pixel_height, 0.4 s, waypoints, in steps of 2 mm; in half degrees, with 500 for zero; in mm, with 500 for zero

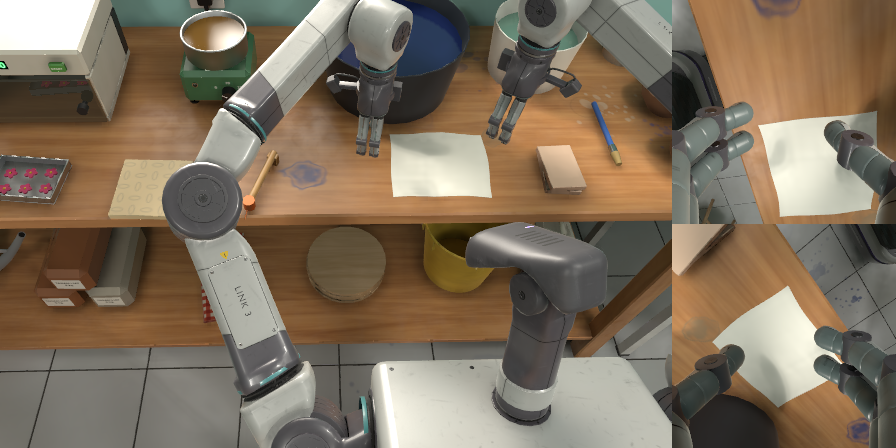R 307 678 674, 0 100 -1, -55 -1 -83, 50, tips 0 -37 146, 12 29 147, -12 29 147. L 77 742 698, 0 100 -1, 20 0 98, 51, tips 0 38 146, 12 -30 147, -12 -30 147. Camera 1715, 1 83 56, 100 -2 0

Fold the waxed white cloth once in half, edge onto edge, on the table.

R496127494501465500491t500508500i500498500m500498500 L390133479500488500488t500493500i500503500m500503500
